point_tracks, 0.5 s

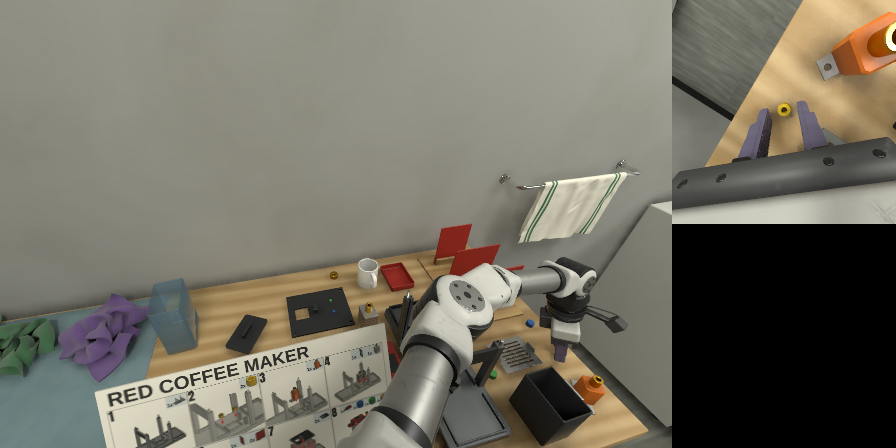R 536 302 716, 23 87 44, -50 50 -71, 32. Base. Camera 680, 0 -82 -57
0: (564.1, 312.0, 0.663)
1: (558.1, 340.4, 0.735)
2: (558.9, 357.6, 0.698)
base: (0.000, 0.000, 0.000)

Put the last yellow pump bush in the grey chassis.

0: (563.0, 314.7, 0.667)
1: (557.3, 347.6, 0.728)
2: (557.6, 354.2, 0.714)
